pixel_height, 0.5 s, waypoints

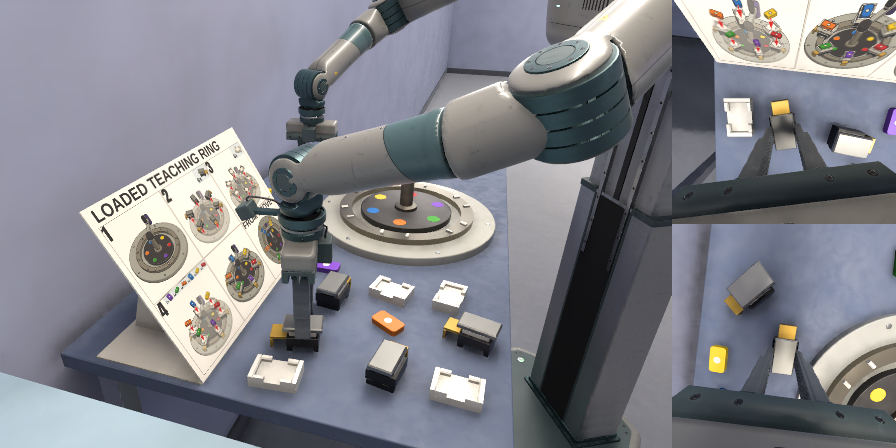R -58 504 1227, 0 100 0, 98 0 -18, 38. L -46 503 619, 0 100 0, 4 0 100, 38. Base. Camera 546, 1 46 89, 100 -1 0

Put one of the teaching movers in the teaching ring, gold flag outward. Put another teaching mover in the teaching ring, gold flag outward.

R350147138500505500491 L327251136499467500491 B500500500
